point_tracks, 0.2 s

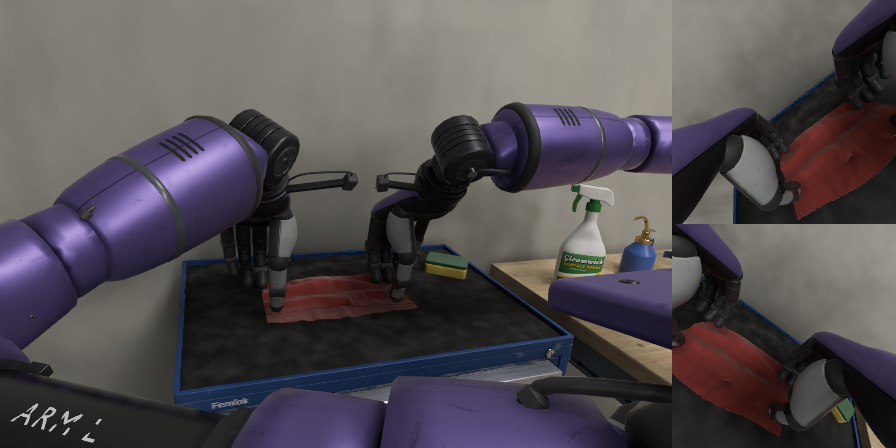R 110 120 924, -8 95 29, -29 -30 91, 52, tips 26 43 218, 37 121 219, 7 121 219, -22 122 213, -48 126 191. L -122 126 870, -2 95 31, 24 30 -92, 69, tips 26 -35 217, 36 -130 219, 7 -129 218, -22 -130 213, -48 -133 191. Camera 431, 5 -95 -32
0: (394.1, 226.0, 0.889)
1: (394.4, 287.9, 0.892)
2: (380.7, 273.5, 0.957)
3: (0.026, 0.043, 0.218)
4: (0.037, 0.121, 0.219)
5: (0.007, 0.121, 0.219)
6: (-0.022, 0.122, 0.213)
7: (-0.048, 0.126, 0.191)
10: (271.2, 229.1, 0.833)
11: (275.5, 296.9, 0.829)
12: (270.7, 277.3, 0.911)
13: (0.026, -0.035, 0.217)
14: (0.036, -0.130, 0.219)
15: (0.007, -0.129, 0.218)
16: (-0.022, -0.130, 0.213)
17: (-0.048, -0.133, 0.191)

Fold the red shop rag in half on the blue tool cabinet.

0: (394.7, 227.6, 0.888)
1: (395.7, 290.2, 0.888)
2: (380.9, 274.6, 0.958)
3: (0.026, 0.042, 0.218)
4: (0.037, 0.123, 0.220)
5: (0.007, 0.127, 0.220)
6: (-0.022, 0.123, 0.213)
7: (-0.048, 0.127, 0.191)
10: (271.3, 231.0, 0.833)
11: (276.2, 300.1, 0.823)
12: (270.7, 278.6, 0.914)
13: (0.026, -0.034, 0.217)
14: (0.037, -0.136, 0.220)
15: (0.007, -0.138, 0.220)
16: (-0.022, -0.131, 0.213)
17: (-0.048, -0.134, 0.191)
